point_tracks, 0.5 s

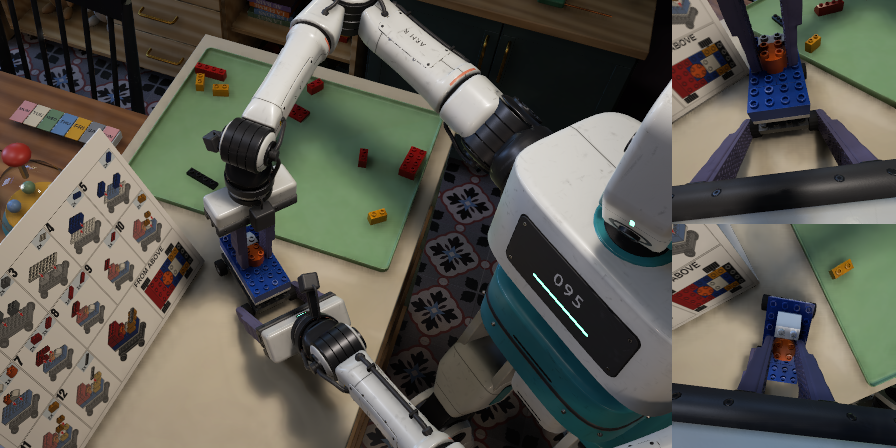R -131 47 1214, -5 58 81, 85 -40 35, 31. L -108 128 1248, -43 -17 89, 86 -39 34, 89. Base. Camera 1110, 5 -58 -81
0: (250.4, 207.4, 1.117)
1: (238.9, 259.3, 1.205)
2: (267.0, 246.1, 1.223)
10: (297.6, 321.8, 1.141)
11: (298.5, 287.3, 1.266)
12: (239.4, 315.7, 1.229)
base: (0.000, 0.000, 0.000)

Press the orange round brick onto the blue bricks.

0: (250.4, 206.7, 1.117)
1: (234.9, 260.7, 1.203)
2: (270.9, 243.9, 1.225)
10: (297.6, 321.6, 1.141)
11: (296.2, 288.2, 1.264)
12: (242.2, 313.8, 1.231)
